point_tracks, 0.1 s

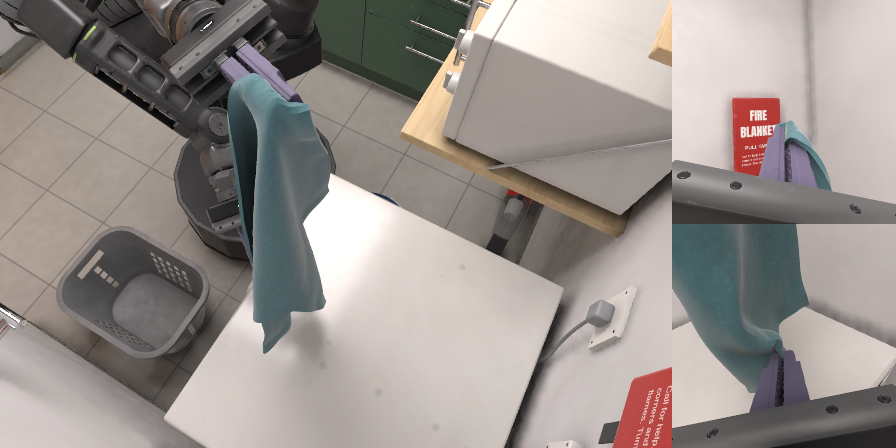R -117 90 856, 34 94 7, -90 35 -28, 4. L -44 -103 435, 56 60 -56, -75 66 -5, 3. Camera 1810, 1 -44 -90
0: (241.8, 209.6, 0.848)
1: (273.2, 273.0, 0.859)
2: (260.0, 278.3, 0.853)
10: (223.1, 48.1, 0.503)
11: (273.6, 113.0, 0.434)
12: (293.9, 95.8, 0.435)

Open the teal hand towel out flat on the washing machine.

0: (242.0, 209.6, 0.849)
1: (284.4, 268.4, 0.867)
2: (249.4, 282.6, 0.849)
10: (223.1, 48.4, 0.502)
11: (275.2, 111.8, 0.434)
12: (292.6, 96.9, 0.435)
